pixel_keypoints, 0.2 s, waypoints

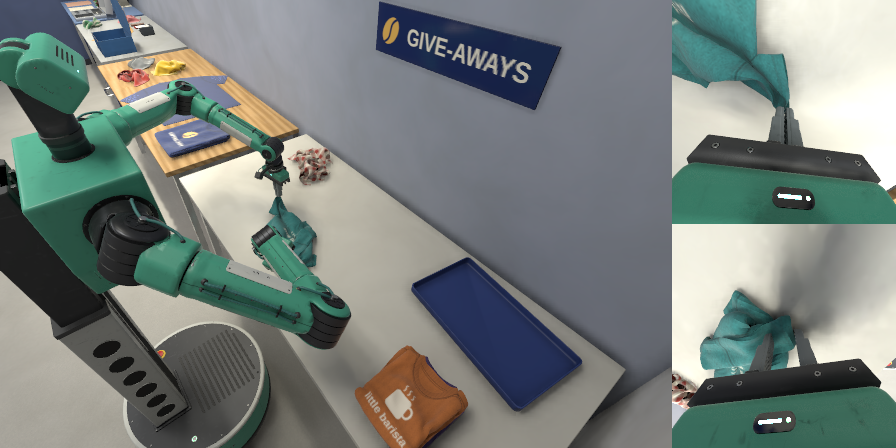R -168 149 1194, 19 49 85, -50 79 -34, 32. L -237 -128 1407, 0 72 69, -75 -46 48, 2. Base. Camera 950, 0 -73 -69

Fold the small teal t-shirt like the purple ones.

R440540500454554498448569501 L439416500441452498443453502 B500500500
